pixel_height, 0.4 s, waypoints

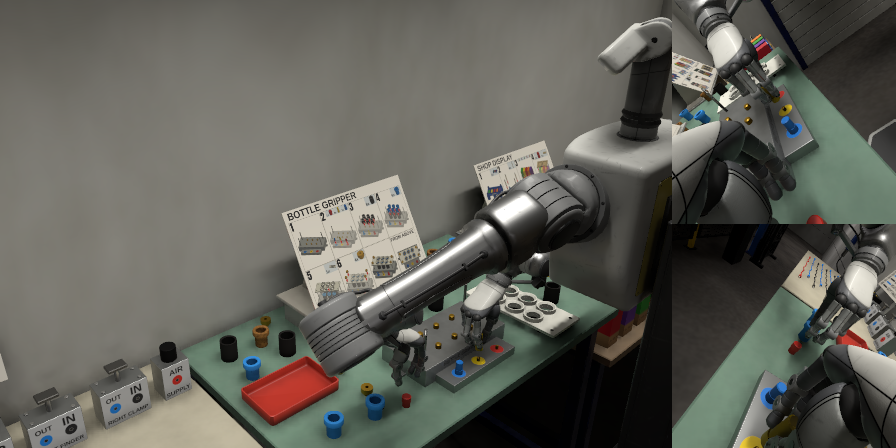R 346 931 1317, 0 100 -1, -82 0 -57, 7, tips 16 38 134, 26 60 135, 6 62 135, -11 47 60. L 155 931 1184, 0 100 0, -70 0 -71, 36, tips 14 -25 134, 25 -76 136, 7 -77 135, -11 -44 71. Base. Camera 1016, 0 42 91, 100 1 0

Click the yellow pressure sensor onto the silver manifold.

R479344071498500505493t499508498i499496499m500494497r500499500 L406387051500500500501t500501500i500500500m500500500r500500499 B500500500
